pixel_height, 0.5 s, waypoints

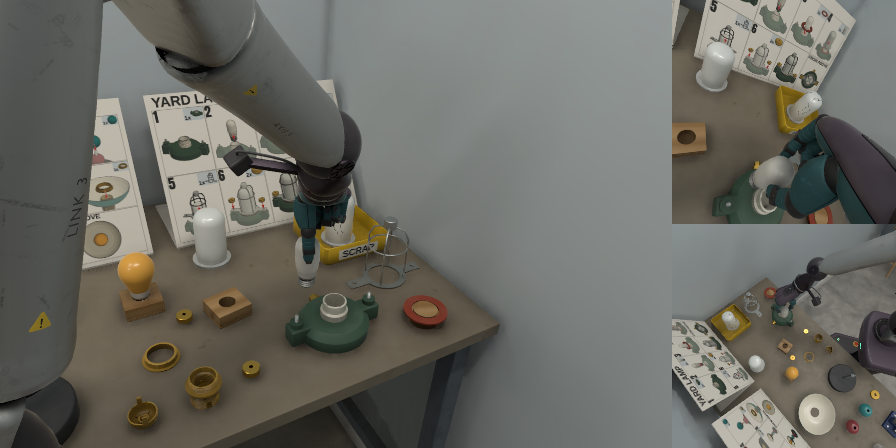R -17 404 625, 0 100 0, -2 0 100, 18, tips 15 23 124, 15 67 126, 6 45 63, -10 43 56, -22 41 51. Camera 558, 3 50 86, 100 -6 0

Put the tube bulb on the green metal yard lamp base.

R338254145500500500485t501511498i502488497m500500500r500499500l500500501
